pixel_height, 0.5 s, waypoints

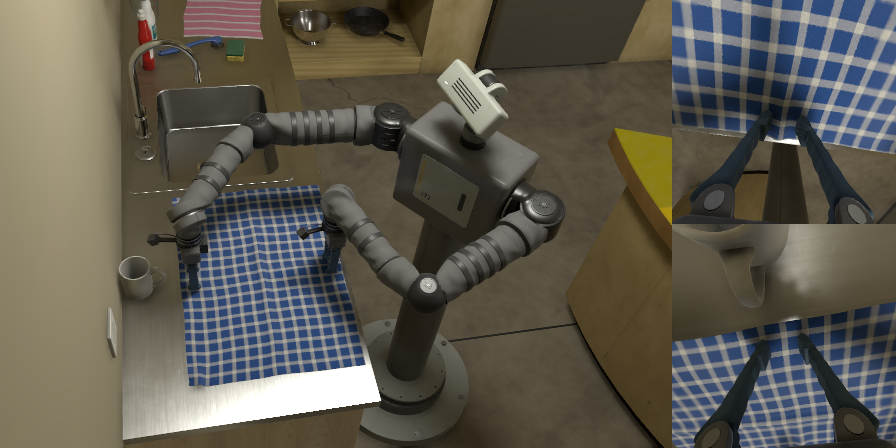R -260 1550 1146, 0 100 0, -20 0 98, 44. L 115 1550 1224, 0 100 0, -20 0 98, 38. Camera 1567, 6 75 66, 100 -8 0

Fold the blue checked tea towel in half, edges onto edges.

R195276012500499500480 L331262012500499500477
